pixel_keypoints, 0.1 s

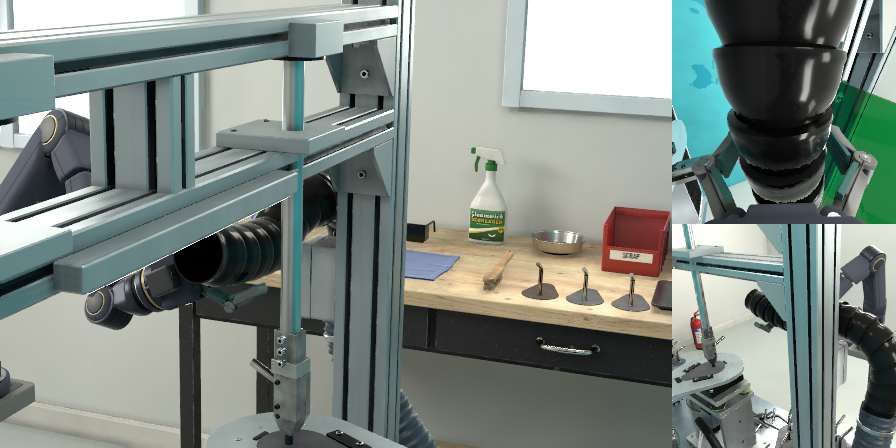R -110 29 1351, 84 -36 -41, -36 -93 8, 96. Camera 1660, 2 -97 -23

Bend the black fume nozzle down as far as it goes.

R339588499
